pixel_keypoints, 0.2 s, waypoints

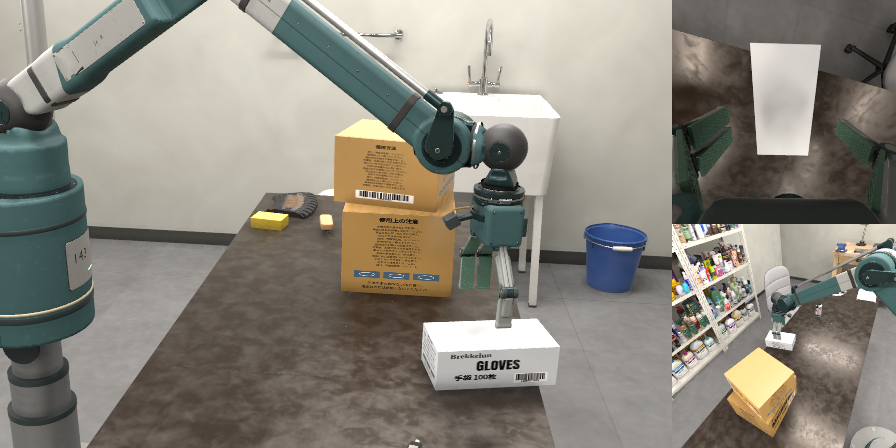R 283 154 1447, -3 95 32, 12 32 -94, 164. Camera 740, 2 -95 -32

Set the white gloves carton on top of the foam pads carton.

R654541503636601503664663503
